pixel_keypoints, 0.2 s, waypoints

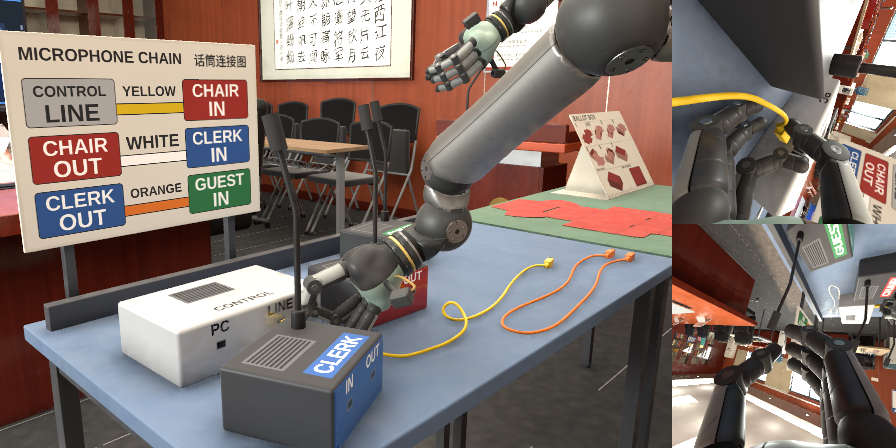R 205 -304 1228, -79 61 3, 31 45 -84, 4, tips 0 -12 145, 23 10 147, 0 10 147, -23 10 147. L -41 133 797, -81 57 -12, -50 -79 -36, 19, tips 0 9 145, 23 -31 147, 0 -27 148, -23 19 112. Base. Camera 1135, 0 -97 -22

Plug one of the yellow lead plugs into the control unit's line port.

R645223500t500500500i500500500m500500500r500500500 L540570500464640505472656496t500486490i500500500m500511499r500500500 B500500500
